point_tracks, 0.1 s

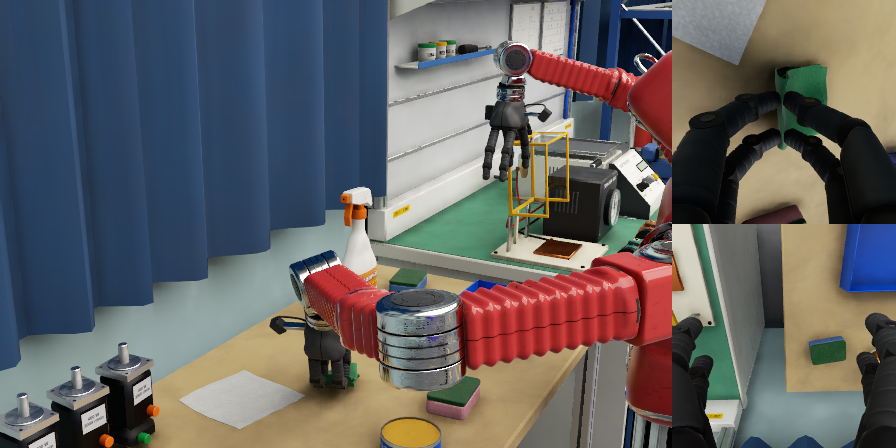R 372 -122 1797, 1 96 28, -52 24 -82, 126, tips 18 -74 147, 18 74 147, -18 74 147, -18 -74 147. L -4 253 1391, 9 72 68, 17 -69 71, 0, tips 18 6 148, 18 -10 147, -18 -9 147, -18 7 147. Camera 1517, 0 -96 -28
0: (508.5, 112.4, 1.763)
1: (516.8, 161.2, 1.857)
2: (493.6, 173.7, 1.737)
3: (0.018, -0.074, 0.147)
4: (0.018, 0.074, 0.147)
5: (-0.018, 0.074, 0.147)
6: (-0.018, -0.074, 0.147)
10: (325.4, 327.8, 1.309)
11: (333.5, 368.1, 1.398)
12: (331.4, 377.9, 1.383)
13: (0.018, 0.006, 0.148)
14: (0.018, -0.010, 0.147)
15: (-0.018, -0.009, 0.147)
16: (-0.018, 0.007, 0.147)

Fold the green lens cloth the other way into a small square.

0: (508.5, 112.4, 1.763)
1: (516.7, 161.2, 1.857)
2: (493.6, 173.7, 1.737)
10: (323.8, 335.0, 1.299)
11: (331.3, 376.9, 1.386)
12: (329.2, 386.5, 1.372)
13: (0.018, -0.002, 0.144)
14: (0.018, -0.001, 0.144)
15: (-0.018, 0.000, 0.144)
16: (-0.018, -0.002, 0.144)
